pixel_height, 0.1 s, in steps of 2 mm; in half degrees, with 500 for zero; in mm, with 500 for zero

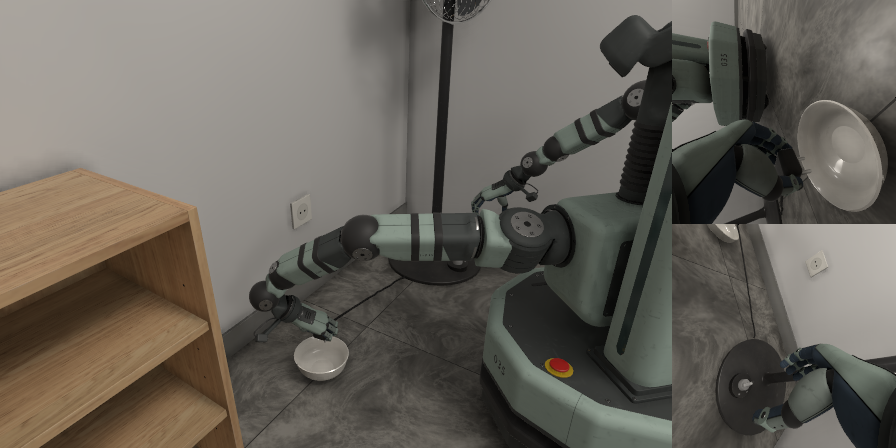R 436 622 1261, 5 98 20, -97 -1 26, 62, tips 13 2 104, 18 76 105, 4 77 105, -11 77 102. L -72 771 917, 17 85 50, -94 -1 34, 29, tips 6 -17 104, 17 -58 105, 3 -60 106, -10 -62 103. Camera 878, -2 45 89, 100 4 0

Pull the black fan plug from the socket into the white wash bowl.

R489214128500500500501t500500500i500500500m500500500r500500500 L319340051500498499485t509461484i500523492m501514494r501509498
